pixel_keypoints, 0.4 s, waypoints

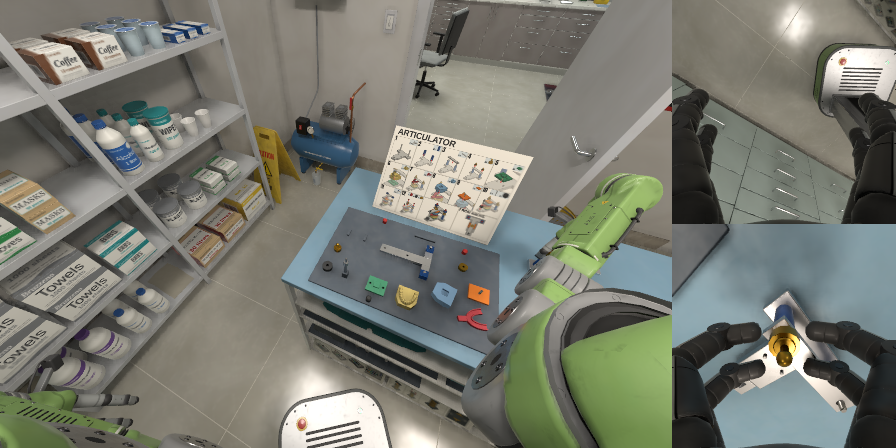R 637 98 724, 1 66 75, 87 -37 31, 34, tips 19 -25 131, 18 25 131, -18 25 131, -18 -25 131. L -485 382 478, 0 64 77, 98 -13 11, 126, tips 18 74 147, 18 -74 147, -18 -74 147, -18 74 147. Base. Head -10 50. Camera 698, 0 -64 -77

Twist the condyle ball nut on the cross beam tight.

R742508503710552502712538509t500500500i500500500m500500500r500500500 L193787500 B500500500
